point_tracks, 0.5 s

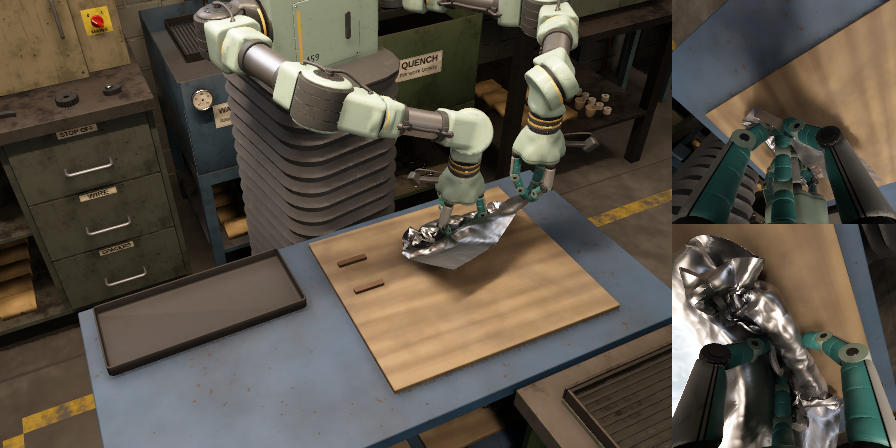R 241 1 1356, 0 71 71, 61 -56 56, 37, tips 0 -24 146, 27 16 148, -22 10 146. L 380 -62 1293, 3 77 64, 39 58 -72, 0, tips 0 7 148, 4 -5 148, -5 -4 149. Camera 921, -4 -77 -64
0: (460.4, 179.3, 1.271)
1: (445.7, 231.4, 1.340)
2: (459.7, 215.8, 1.372)
3: (0.000, -0.024, 0.146)
4: (0.027, 0.016, 0.148)
5: (-0.022, 0.010, 0.146)
10: (539.7, 139.2, 1.216)
11: (532.7, 194.2, 1.286)
12: (526.6, 188.7, 1.300)
13: (0.000, 0.007, 0.148)
14: (0.004, -0.005, 0.148)
15: (-0.005, -0.004, 0.149)

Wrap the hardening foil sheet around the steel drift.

0: (460.7, 178.9, 1.271)
1: (447.7, 228.9, 1.344)
2: (458.1, 217.5, 1.367)
3: (0.000, -0.023, 0.146)
4: (0.022, 0.013, 0.147)
5: (-0.019, 0.011, 0.146)
10: (539.7, 139.2, 1.216)
11: (539.6, 200.3, 1.270)
12: (520.3, 182.7, 1.315)
13: (0.000, -0.022, 0.128)
14: (-0.029, 0.017, 0.116)
15: (0.029, 0.017, 0.116)
